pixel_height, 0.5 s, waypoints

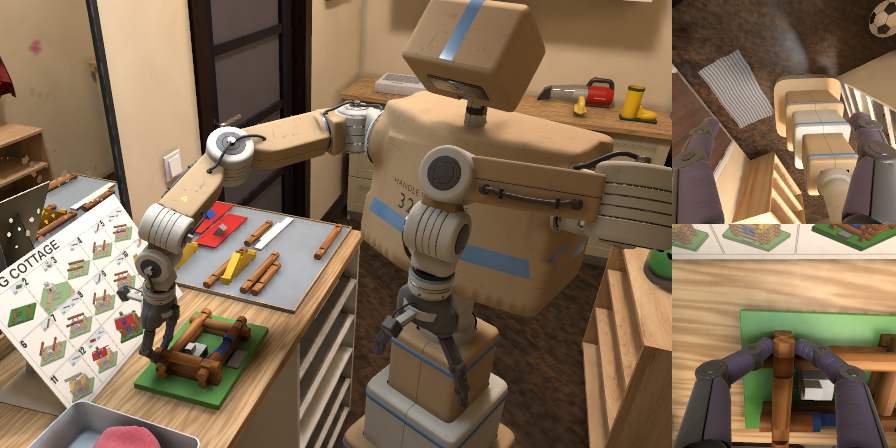R -339 776 869, -14 99 6, 29 -2 96, 17, tips 0 -17 146, 0 17 146. L 138 568 605, 0 100 0, -72 0 69, 126, tips 0 75 146, 0 -74 147. Base. Camera 841, 1 48 88, 100 -3 0

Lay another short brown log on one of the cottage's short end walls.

R158349068500500500507t500496500i500503500 L418371273 B500500500
